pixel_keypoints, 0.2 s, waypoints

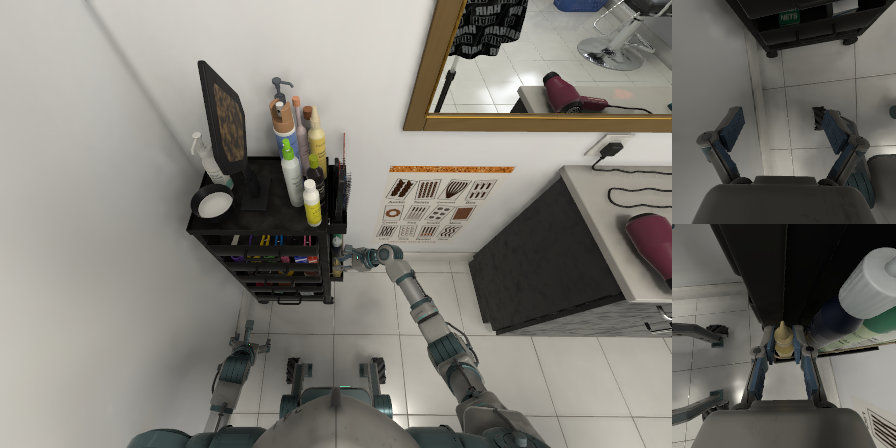R 7 146 997, -76 22 62, 11 -89 44, 22. L -291 406 951, -8 3 100, 98 21 7, 96. Base. Head 0 60. Camera 1471, 0 -50 -87

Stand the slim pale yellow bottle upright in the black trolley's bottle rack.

R527552503500569500501549505 L408693501 B500500500
